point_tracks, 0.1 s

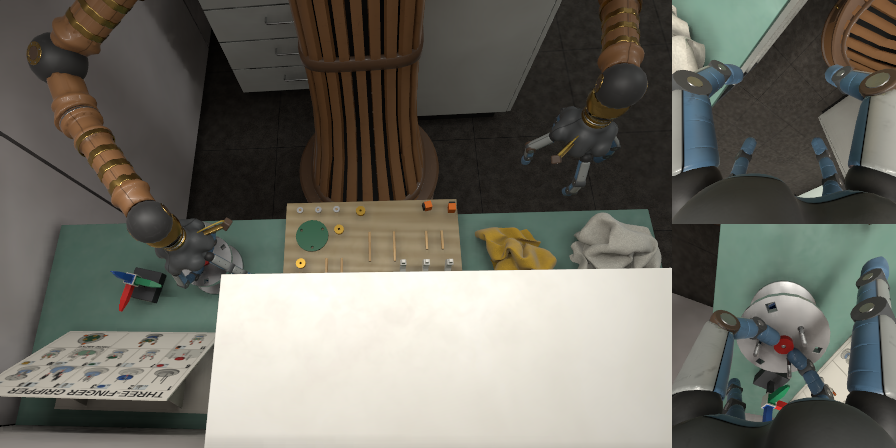R -328 92 1101, 10 34 94, -37 88 -28, 23, tips 0 -21 161, 128 0 172, -1 22 162, -132 0 169. L 559 -162 1080, 10 33 94, -99 2 10, 150, tips 0 85 179, 85 0 179, 0 -84 179, -84 0 179. Base. Camera 1125, -10 -33 -94
0: (184.6, 245.7, 0.989)
1: (208.6, 251.9, 1.107)
2: (200.7, 267.5, 1.095)
3: (0.000, -0.021, 0.161)
4: (0.128, 0.000, 0.172)
5: (-0.001, 0.022, 0.162)
6: (-0.132, 0.000, 0.169)
10: (582.5, 131.5, 0.968)
11: (526.0, 158.3, 1.089)
12: (598.1, 156.1, 1.071)
13: (0.000, 0.085, 0.179)
14: (0.085, 0.000, 0.179)
15: (0.000, -0.084, 0.179)
16: (-0.084, 0.000, 0.179)
base: (0.000, 0.000, 0.000)

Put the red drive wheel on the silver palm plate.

0: (184.9, 245.8, 0.990)
1: (209.5, 250.6, 1.109)
2: (200.3, 268.8, 1.095)
3: (0.000, -0.025, 0.162)
4: (0.129, 0.000, 0.171)
5: (-0.001, 0.026, 0.163)
6: (-0.133, 0.000, 0.169)
10: (582.4, 131.4, 0.967)
11: (525.8, 158.3, 1.089)
12: (598.2, 156.1, 1.071)
14: (0.084, 0.000, 0.179)
15: (0.000, -0.085, 0.179)
16: (-0.085, 0.000, 0.179)
